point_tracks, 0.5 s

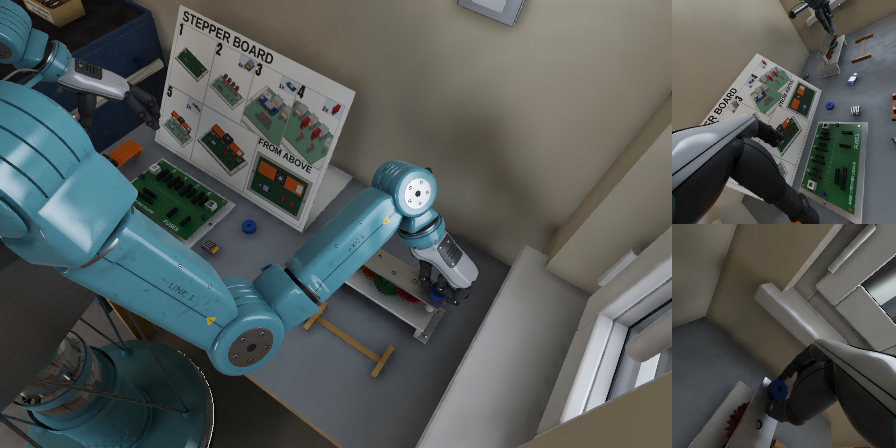R 169 109 758, -7 58 81, 80 52 -30, 18, tips 15 24 124, 16 69 126, 7 44 71. L -389 -174 835, -7 58 81, -95 22 -24, 96, tips 15 12 123, 21 -106 124, 4 -106 125. Base. Camera 786, 7 -58 -81
0: (459.7, 250.7, 0.660)
1: (428.6, 283.2, 0.763)
2: (448.5, 296.2, 0.752)
3: (0.015, 0.024, 0.124)
4: (0.016, 0.069, 0.126)
5: (0.007, 0.044, 0.071)
10: (96.3, 70.2, 0.737)
11: (84.9, 132.0, 0.821)
12: (152.9, 121.2, 0.848)
13: (0.015, 0.012, 0.123)
14: (0.021, -0.106, 0.124)
15: (0.004, -0.106, 0.125)
base: (0.000, 0.000, 0.000)

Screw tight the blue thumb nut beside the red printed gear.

0: (459.8, 250.7, 0.660)
1: (433.3, 286.2, 0.761)
2: (443.8, 293.1, 0.754)
3: (0.003, 0.038, 0.124)
4: (0.028, 0.055, 0.124)
5: (0.006, 0.044, 0.071)
10: (96.2, 70.2, 0.737)
11: (84.9, 132.0, 0.821)
12: (152.9, 121.2, 0.848)
